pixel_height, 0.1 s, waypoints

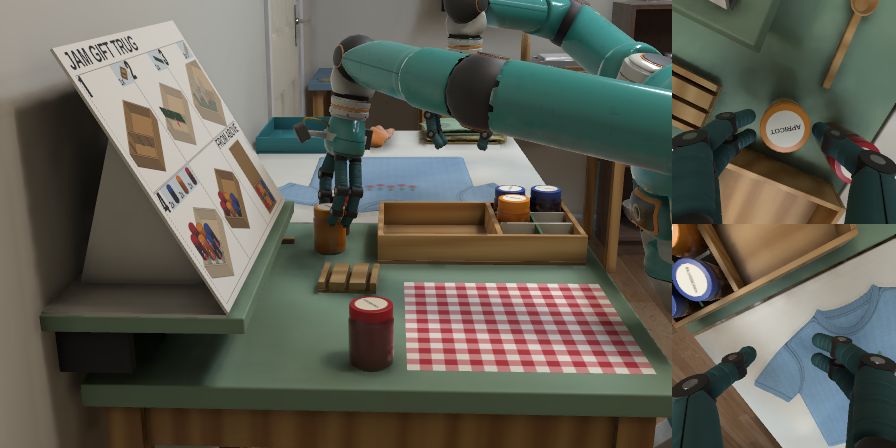R 215 291 1439, 0 100 0, -90 0 43, 57, tips 0 -38 145, 12 37 147, -12 37 147. L -11 361 1250, -18 98 -6, -32 0 95, 58, tips 0 38 145, 12 -37 146, -12 -37 147. Base. Camera 427, 0 29 96, 100 1 0

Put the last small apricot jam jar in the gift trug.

R461140135500500501501t500500500i500500500m500500500 L331209067500500500481t500488500i500512500m500512500 B500500500
